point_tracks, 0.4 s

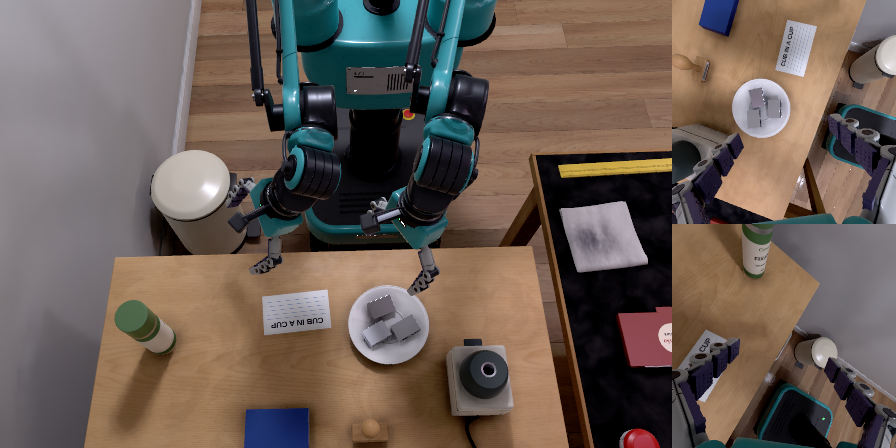R -164 23 992, -51 37 77, -36 -91 20, 116. L 94 62 950, -19 55 82, -53 -75 38, 116. Camera 1040, -3 -43 -90
0: (270.9, 209.5, 0.899)
1: (254.8, 271.8, 0.978)
2: (229.9, 201.5, 1.006)
10: (411.7, 220.9, 0.852)
11: (368.1, 229.3, 0.975)
12: (414.2, 292.1, 0.924)

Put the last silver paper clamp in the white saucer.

done
